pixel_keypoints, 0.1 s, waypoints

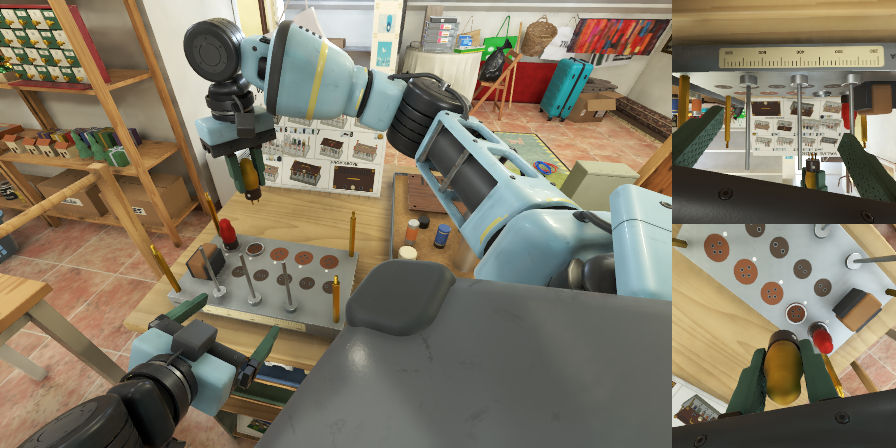R -158 -78 516, 1 77 64, -76 42 -49, 30. L -147 139 410, 21 -21 96, -92 -37 12, 110. Base. Head -55 40. Camera 1324, 0 -77 -64

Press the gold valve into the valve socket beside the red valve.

R393369547418454536398466542 L336729498 B500500500 E504499
